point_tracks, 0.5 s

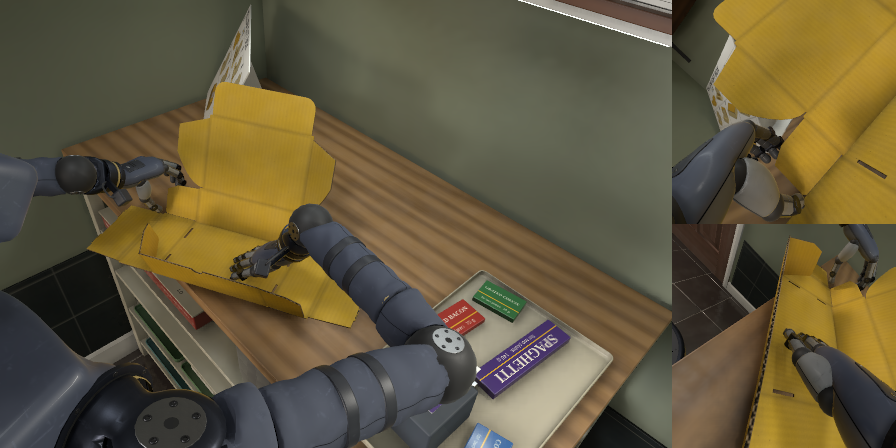R -119 132 1019, 7 80 60, -79 -32 52, 32, tips 56 104 74, 27 144 97, 4 157 98, -18 144 97, -40 123 85. L -369 -62 1166, 21 51 83, -60 74 -31, 55, tips 15 -12 125, 21 -82 125, 4 -82 126, -12 -83 122, -27 -85 109. Base. Camera 1653, 3 -75 -66
0: (264.1, 243.5, 0.947)
1: (283.5, 296.7, 1.006)
2: (263.9, 286.3, 1.033)
3: (0.056, 0.104, 0.074)
4: (0.027, 0.144, 0.097)
5: (0.004, 0.157, 0.098)
6: (-0.018, 0.144, 0.097)
7: (-0.040, 0.123, 0.085)
10: (140.1, 161.9, 1.066)
11: (156.2, 207.4, 1.154)
12: (179.8, 182.8, 1.177)
13: (0.015, -0.012, 0.125)
14: (0.021, -0.082, 0.125)
15: (0.004, -0.082, 0.126)
16: (-0.012, -0.083, 0.122)
17: (-0.027, -0.085, 0.109)
base: (0.000, 0.000, 0.000)

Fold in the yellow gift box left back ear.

0: (263.6, 245.5, 0.953)
1: (282.8, 298.3, 1.011)
2: (264.6, 288.9, 1.036)
4: (0.027, 0.143, 0.096)
5: (0.004, 0.150, 0.106)
6: (-0.018, 0.144, 0.098)
7: (-0.040, 0.122, 0.085)
10: (136.9, 163.5, 1.058)
11: (152.8, 209.3, 1.146)
12: (177.1, 184.7, 1.169)
15: (0.004, -0.083, 0.125)
